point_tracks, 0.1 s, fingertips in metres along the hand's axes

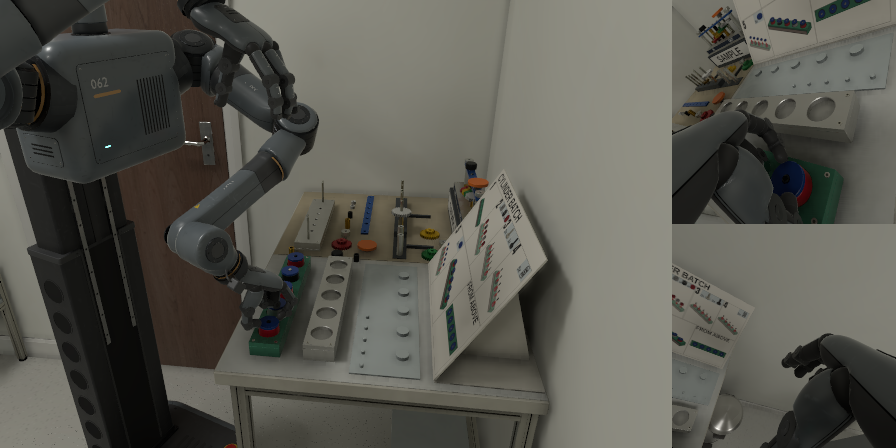R -118 -175 729, 0 90 43, 89 19 -41, 96, tips 17 -13 122, 29 106 123, 6 107 125, -18 107 121. L -132 191 988, 0 91 40, -75 27 -60, 19, tips 17 -21 108, 26 -69 110, 6 -45 64, -14 -43 56. Base. Camera 645, 0 -90 -43
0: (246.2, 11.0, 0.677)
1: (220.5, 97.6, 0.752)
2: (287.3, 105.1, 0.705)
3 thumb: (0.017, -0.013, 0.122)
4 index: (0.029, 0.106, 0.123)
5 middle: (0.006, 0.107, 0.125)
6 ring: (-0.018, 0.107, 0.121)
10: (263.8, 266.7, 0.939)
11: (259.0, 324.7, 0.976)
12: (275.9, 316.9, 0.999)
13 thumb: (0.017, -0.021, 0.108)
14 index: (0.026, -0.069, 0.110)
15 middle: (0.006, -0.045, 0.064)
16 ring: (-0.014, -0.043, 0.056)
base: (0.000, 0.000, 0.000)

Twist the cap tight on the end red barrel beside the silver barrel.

0: (246.9, 11.4, 0.677)
1: (221.1, 97.9, 0.752)
2: (287.9, 105.5, 0.705)
10: (264.3, 269.2, 0.939)
11: (262.9, 324.9, 0.982)
12: (273.5, 320.2, 0.996)
13 thumb: (0.021, -0.043, 0.100)
14 index: (0.024, -0.050, 0.100)
15 middle: (0.006, -0.045, 0.063)
16 ring: (-0.013, -0.043, 0.056)
